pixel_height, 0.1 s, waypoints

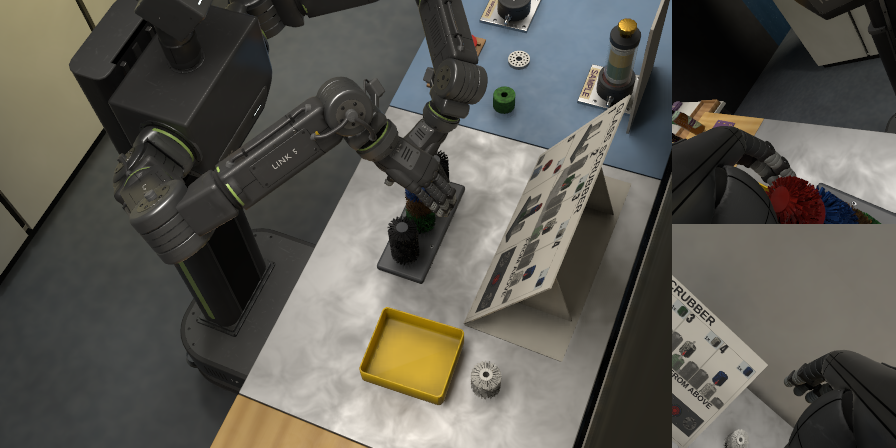R -22 1120 747, 0 100 0, 91 0 -42, 81, tips 13 -10 103, 18 89 104, 3 90 105, -11 90 102, -24 88 86. L -31 1334 941, 0 100 0, 83 0 55, 34, tips 13 -14 104, 20 -61 105, 5 -62 105, -8 -34 50, -17 -33 45. Base. Camera 1555, -11 84 53, 99 13 0

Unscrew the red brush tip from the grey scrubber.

R419189435 L414166221500496500485t501481496i499510498m500511497r499499498l500499498 B501500501
